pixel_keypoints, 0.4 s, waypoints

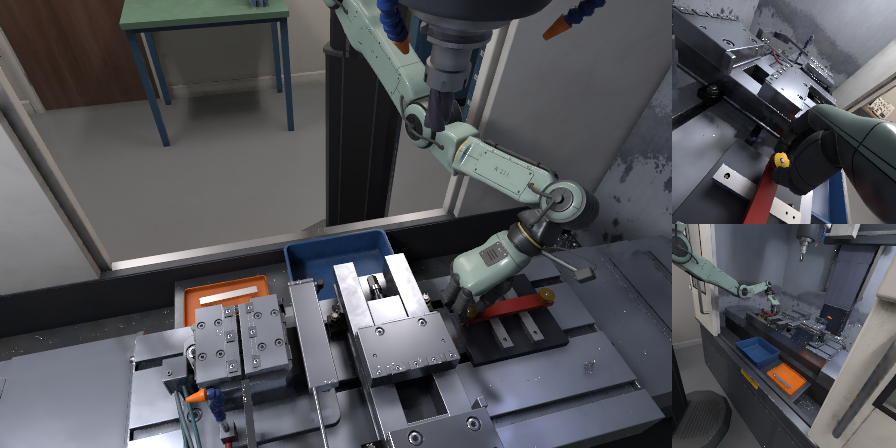R 257 162 831, -2 69 72, -97 17 -18, 19, tips 17 36 148, 32 74 149, 7 74 150, -13 52 68. Base. Camera 1730, 2 -69 -73

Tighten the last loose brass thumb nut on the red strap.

R649568499639623498626627501t499500500i500500499m499500500r500500500 B500500500
